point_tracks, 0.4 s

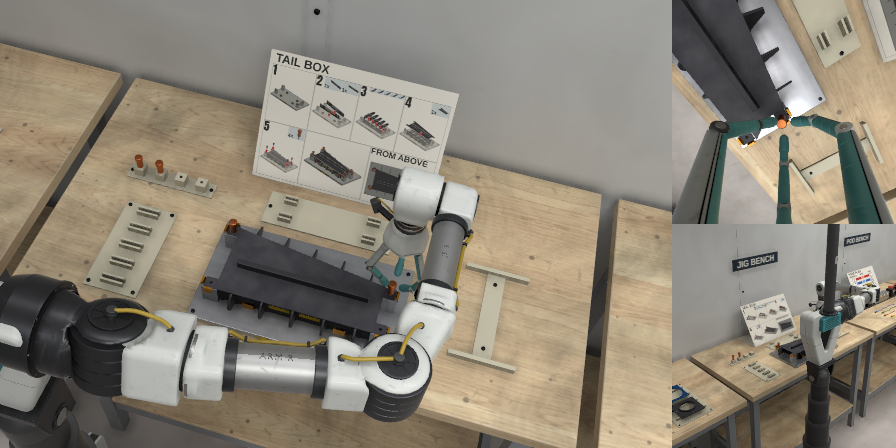R 118 111 1562, -6 56 82, 97 -14 17, 24, tips 0 -18 199, 16 9 199, -16 9 199. Base. Camera 1446, 6 -58 -81
0: (402.6, 246.5, 1.463)
1: (383.8, 280.7, 1.558)
2: (405.2, 277.2, 1.566)
3: (0.000, -0.018, 0.199)
4: (0.016, 0.009, 0.199)
5: (-0.016, 0.009, 0.199)
base: (0.000, 0.000, 0.000)

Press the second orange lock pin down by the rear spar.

0: (408.7, 244.8, 1.468)
1: (389.9, 280.2, 1.561)
2: (411.2, 276.7, 1.569)
5: (-0.016, 0.010, 0.199)
